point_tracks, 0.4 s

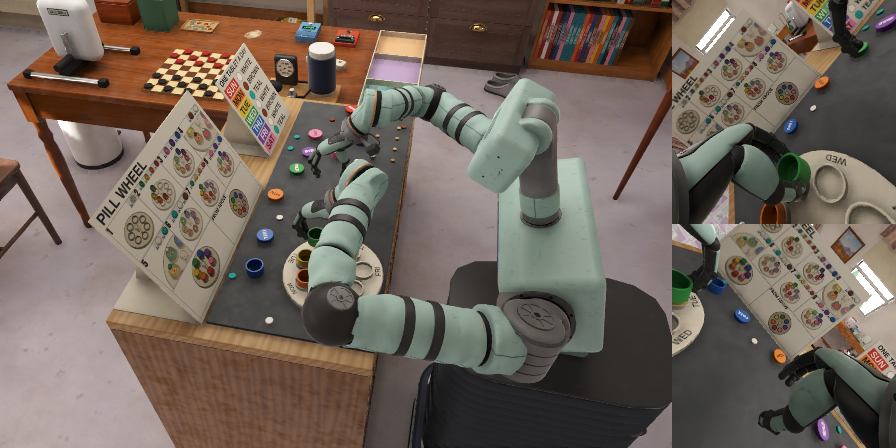R -14 -120 1214, -1 70 71, -100 -7 5, 45, tips 13 11 105, 17 68 105, 3 68 105. L -41 22 1091, -1 70 71, 96 20 -19, 31, tips 13 -18 104, 18 -61 105, 3 -61 105. Camera 881, 1 -70 -72
0: (329.3, 130.1, 1.128)
1: (343.0, 173.1, 1.212)
2: (315.6, 171.4, 1.216)
3: (0.013, 0.011, 0.105)
4: (0.017, 0.068, 0.105)
5: (0.003, 0.068, 0.105)
10: (314.6, 191.4, 1.005)
11: (327.1, 236.1, 1.086)
12: (304.3, 231.1, 1.096)
13: (0.013, -0.018, 0.104)
14: (0.018, -0.061, 0.105)
15: (0.003, -0.061, 0.105)

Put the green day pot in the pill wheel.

0: (329.3, 130.1, 1.128)
1: (343.0, 173.1, 1.212)
2: (315.4, 171.4, 1.216)
3: (0.013, 0.010, 0.105)
4: (0.017, 0.069, 0.105)
10: (325.4, 194.9, 1.032)
11: (333.6, 237.7, 1.114)
12: (317.7, 234.1, 1.121)
13: (0.014, -0.034, 0.100)
14: (0.017, -0.049, 0.102)
15: (0.004, -0.058, 0.104)
